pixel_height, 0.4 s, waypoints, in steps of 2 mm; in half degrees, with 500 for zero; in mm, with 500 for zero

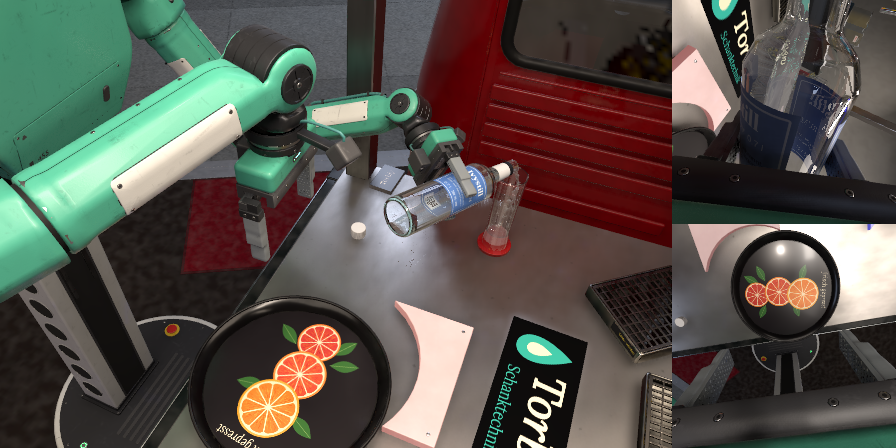R -69 502 501, 0 100 0, -41 0 -91, 110. L 210 688 723, 36 33 -87, 29 -93 -23, 70. Camera 1834, -1 72 70, 100 1 0

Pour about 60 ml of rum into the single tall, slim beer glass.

R283217666500500500500 L457200574499500501490
